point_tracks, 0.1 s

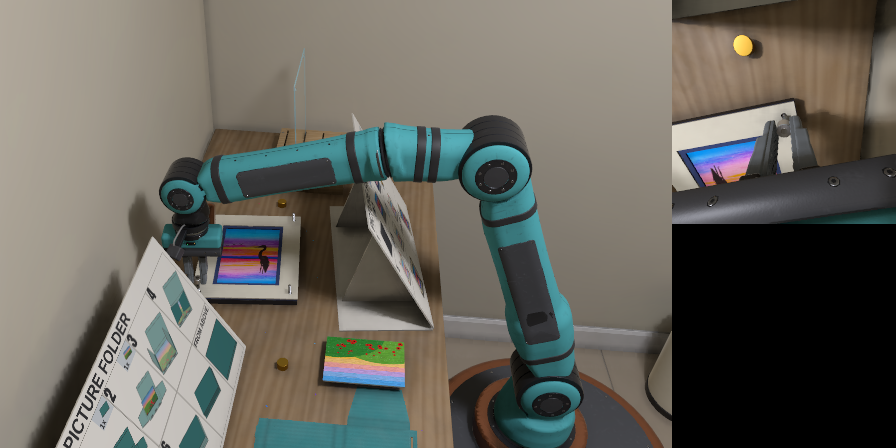R -282 108 1371, -4 80 60, -100 -1 -5, 15. Base. Camera 1001, 4 -79 -61
0: (190.8, 229.5, 1.298)
1: (204.9, 276.1, 1.372)
2: (187.6, 276.0, 1.370)
base: (0.000, 0.000, 0.000)

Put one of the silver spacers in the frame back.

0: (191.0, 232.1, 1.302)
1: (201.5, 278.4, 1.376)
2: (191.4, 278.4, 1.375)
